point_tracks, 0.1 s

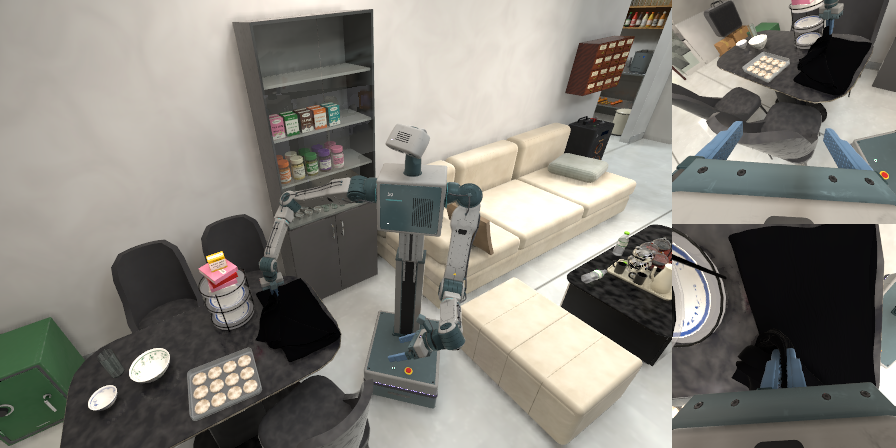R -320 369 1785, 6 81 58, 92 -27 28, 7. L 221 449 1224, -75 39 54, 47 -26 84, 110. Camera 2162, -8 -83 -55
0: (270.1, 276.8, 1.715)
1: (271.5, 294.1, 1.782)
2: (276.5, 292.4, 1.789)
10: (426.2, 340.9, 1.160)
11: (402.0, 338.0, 1.279)
12: (390.5, 358.4, 1.170)

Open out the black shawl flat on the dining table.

0: (271.3, 276.5, 1.751)
1: (272.3, 294.8, 1.808)
2: (276.7, 293.4, 1.816)
10: (426.2, 340.8, 1.160)
11: (402.0, 338.0, 1.279)
12: (390.5, 358.4, 1.169)
